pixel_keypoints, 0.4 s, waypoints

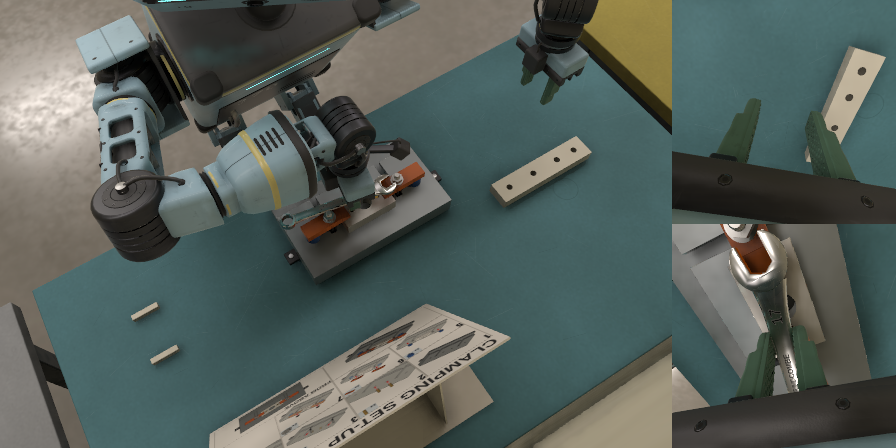R 27 -47 1034, 7 43 90, 36 83 -43, 18. L 360 -244 1060, 7 44 90, 53 75 -40, 42. Base. Camera 1002, -6 -43 -90

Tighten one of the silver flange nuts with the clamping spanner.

R519399507518444504524463508 L716224500 B500500500
